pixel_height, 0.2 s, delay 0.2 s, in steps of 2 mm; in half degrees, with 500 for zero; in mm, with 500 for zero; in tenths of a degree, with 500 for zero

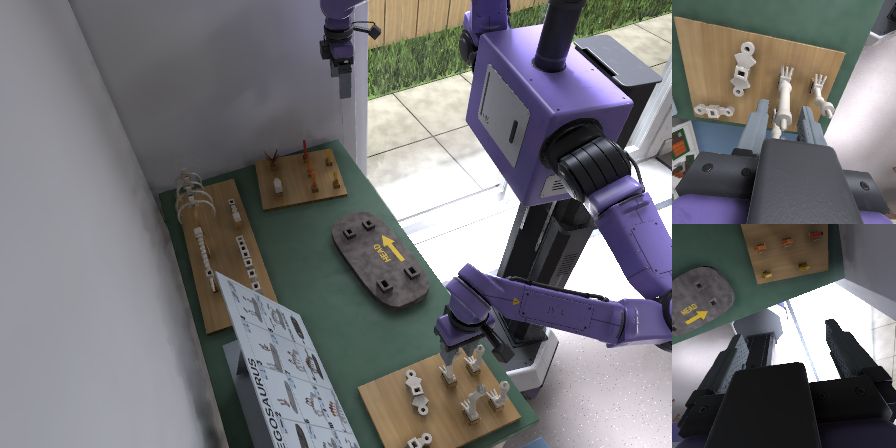R -18 708 1143, 0 100 0, -22 0 98, 94. L 199 902 478, 0 100 0, 92 0 38, 37. Base. Camera 1822, -3 74 68, 100 4 0

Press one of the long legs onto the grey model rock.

R340081557 L455353457
